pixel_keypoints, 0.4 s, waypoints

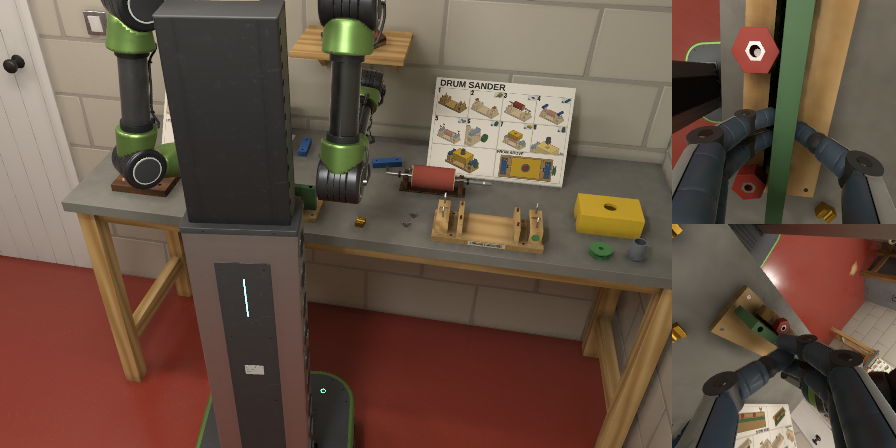R -18 -185 1773, -61 73 31, -55 -12 -83, 0, tips 0 1 142, 12 2 145, -12 2 144. L -192 -115 1874, -10 80 59, 19 -56 80, 13, tips 0 15 145, 12 -14 146, -12 -15 146. Base. Camera 1102, -1 -81 -59

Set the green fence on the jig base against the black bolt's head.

R519347500499402511485394489t500466504i500531502m500531503 L435385500436433503431446497t500508500i500492500m500492500 B500500500
